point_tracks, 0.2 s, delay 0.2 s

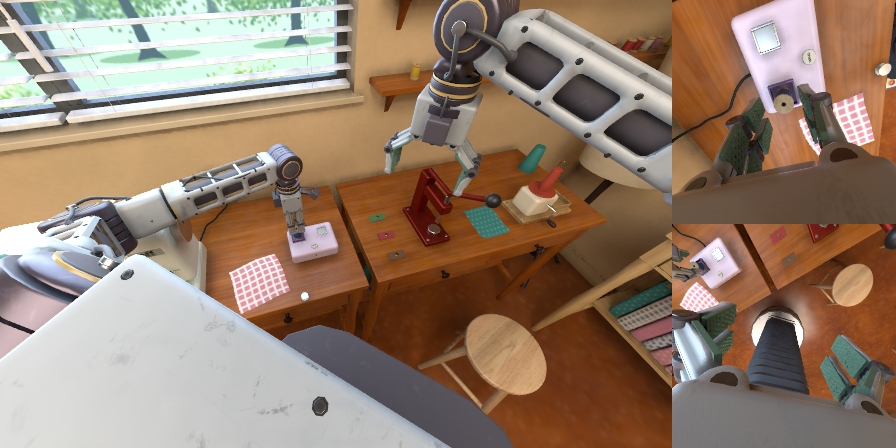R 162 -87 479, 0 65 76, 88 37 -31, 112. L -131 -6 836, 0 65 76, 28 73 -62, 46. Camera 764, 0 -64 -76
0: (444.2, 112.0, 0.387)
1: (389.5, 164.8, 0.500)
2: (460.3, 187.1, 0.458)
10: (289.0, 193.8, 0.744)
11: (296.0, 228.9, 0.816)
12: (292.2, 213.9, 0.856)

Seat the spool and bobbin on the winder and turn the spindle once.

0: (444.3, 112.0, 0.387)
1: (389.6, 164.7, 0.499)
2: (460.3, 187.1, 0.458)
10: (289.2, 198.0, 0.730)
11: (295.4, 233.5, 0.801)
12: (293.5, 217.7, 0.843)
